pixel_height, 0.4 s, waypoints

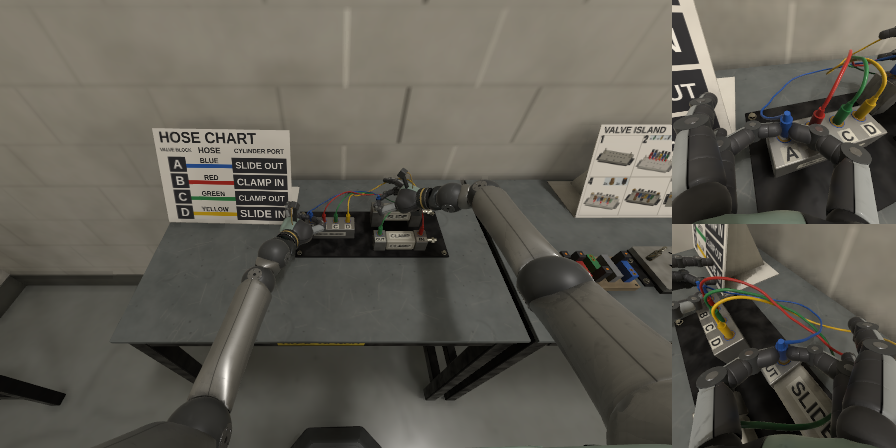R 133 623 645, -71 51 49, 55 -3 83, 6, tips 0 -14 129, 23 78 145, 0 10 131, -23 78 145. L -78 651 599, 31 38 87, 94 1 -33, 6, tips 0 14 129, 23 -80 144, 0 -10 131, -23 -78 145. Base. Camera 721, 0 75 66, 100 0 0

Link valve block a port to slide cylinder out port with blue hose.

R377200097500500500494t500515490i500501500m500475481r500501500 L310219058499500501494t500484489i500500500m500524481r500499499
